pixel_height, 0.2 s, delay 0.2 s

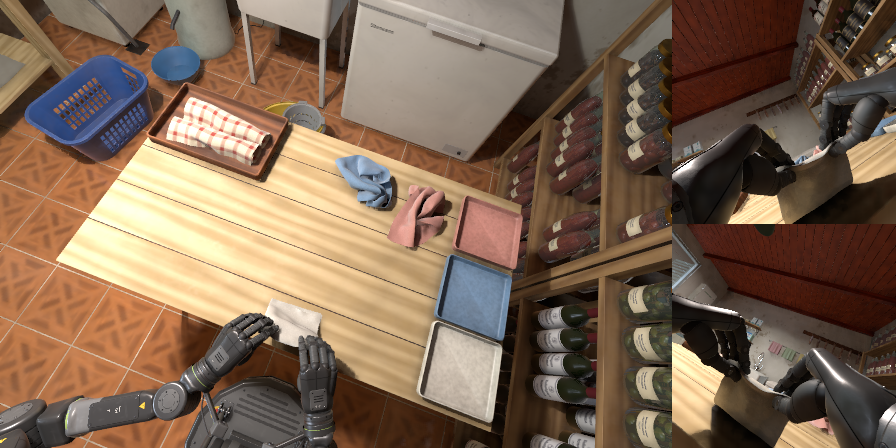R 2 772 28, -16 50 85, 4 -86 51, 0, tips 15 35 125, 21 50 126, 3 49 127, -13 48 122, -27 49 109. L -75 771 58, 67 51 54, -31 86 -41, 0, tips 17 -37 126, 23 -51 126, 4 -50 126, -13 -47 121, -27 -49 109. Base. Camera 858, 9 92 38, 100 -9 0

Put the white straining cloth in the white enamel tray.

R308331112491500502500t501514495i499491496m501494497r500501500l500500500 L273317111491500503500t500484495i498511496m500504498r500500500l500499500
